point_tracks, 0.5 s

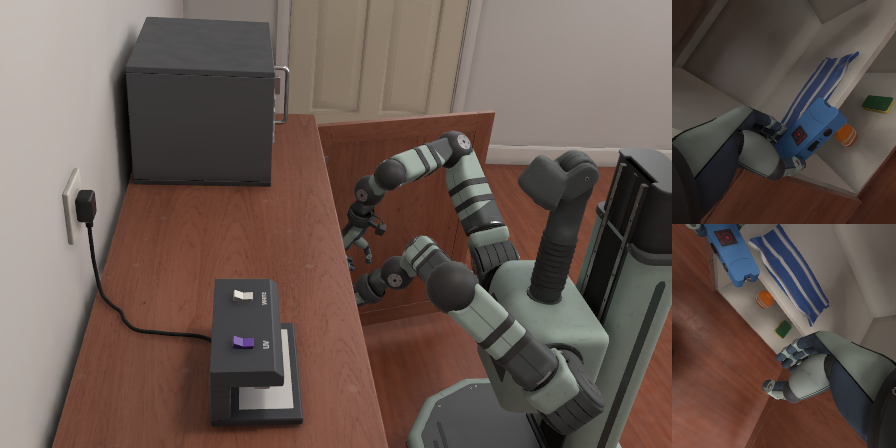R 56 94 1747, 39 73 56, -92 35 18, 30, tips 13 18 105, 17 61 106, 4 61 105, -11 61 102. L -6 211 1595, -23 80 55, 97 26 3, 31, tips 12 -16 104, 16 -59 106, 3 -60 105, -10 -61 102. Camera 1512, 8 -86 -51
0: (339.2, 225.6, 1.680)
1: (367.8, 258.2, 1.743)
2: (348.7, 265.2, 1.752)
3: (0.013, 0.018, 0.105)
4: (0.017, 0.061, 0.106)
5: (0.004, 0.061, 0.105)
6: (-0.011, 0.061, 0.102)
10: (345.4, 277.0, 1.529)
11: (343.5, 321.1, 1.596)
12: (321.3, 315.3, 1.594)
13: (0.012, -0.016, 0.104)
14: (0.016, -0.059, 0.106)
15: (0.003, -0.060, 0.105)
16: (-0.010, -0.061, 0.102)

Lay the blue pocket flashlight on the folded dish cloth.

0: (339.3, 225.6, 1.680)
1: (367.9, 258.2, 1.743)
2: (348.8, 265.2, 1.752)
3: (0.012, 0.018, 0.104)
4: (0.018, 0.062, 0.105)
10: (307.0, 278.6, 1.552)
11: (303.0, 321.7, 1.617)
12: (287.3, 317.6, 1.615)
13: (0.014, -0.052, 0.090)
14: (0.018, -0.039, 0.099)
15: (0.004, -0.048, 0.101)
16: (-0.011, -0.057, 0.101)
